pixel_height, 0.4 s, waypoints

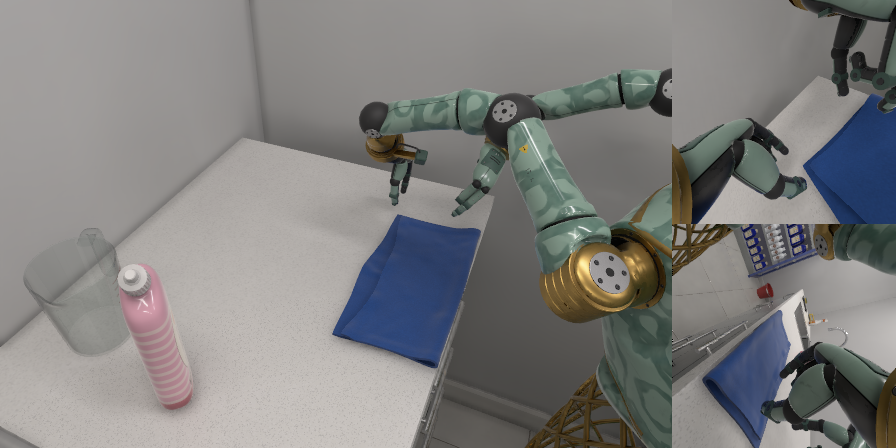R 220 556 721, -48 87 7, -40 -15 -90, 23, tips 13 15 104, 13 64 105, 6 36 63. L 117 566 773, 2 99 -15, -42 -13 -90, 22, tips 13 -15 105, 13 -64 106, 6 -37 62. Camera 632, 0 64 77, 100 1 0

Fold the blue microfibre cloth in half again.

R467228018496499493499t500500500i500500500m500500500 L410216018501500500499t500500500m500500500
